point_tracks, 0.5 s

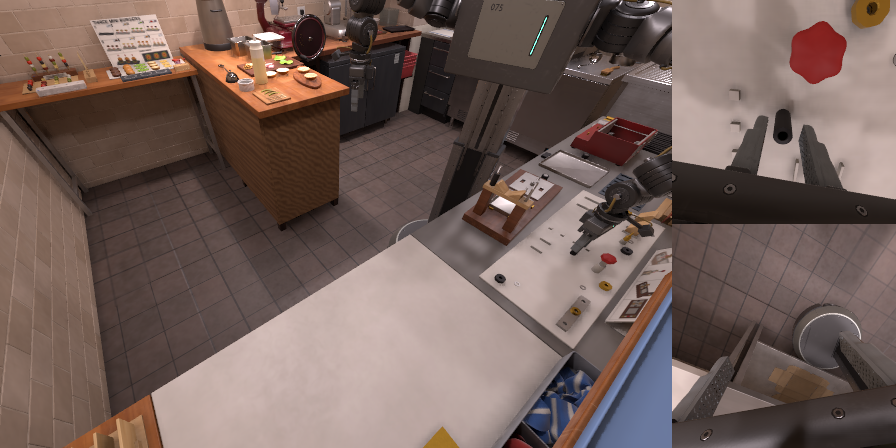R 76 -435 989, -1 71 71, 23 -69 69, 110. L 771 67 884, 0 71 71, -88 34 -34, 34. Base. Camera 1580, 0 -70 -71
0: (358.9, 61.9, 0.904)
1: (353.1, 107.1, 0.944)
2: (359.8, 92.9, 1.034)
10: (605.6, 216.8, 0.798)
11: (574.4, 247.3, 0.874)
12: (584.3, 241.2, 0.893)
base: (0.000, 0.000, 0.000)

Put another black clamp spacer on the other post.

0: (358.8, 61.9, 0.904)
1: (353.1, 107.1, 0.945)
2: (359.7, 92.9, 1.034)
10: (604.7, 217.9, 0.802)
11: (576.9, 246.3, 0.883)
12: (580.5, 244.0, 0.890)
